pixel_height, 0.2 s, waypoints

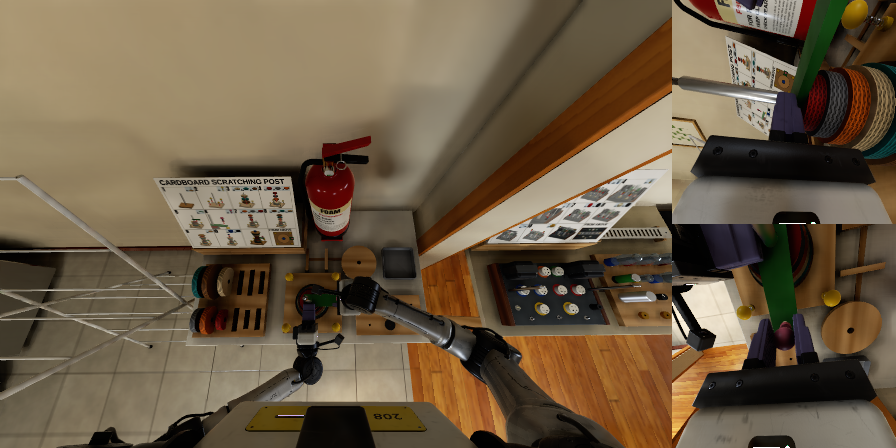R 10 751 36, -34 94 0, -1 0 100, 24. L -89 791 10, -1 -1 100, 1 100 1, 0. Base. Head 0 69. Camera 914, 0 93 36, 100 0 0

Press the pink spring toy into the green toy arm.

R338298160500500500492 L308307119499500499500 B500500500
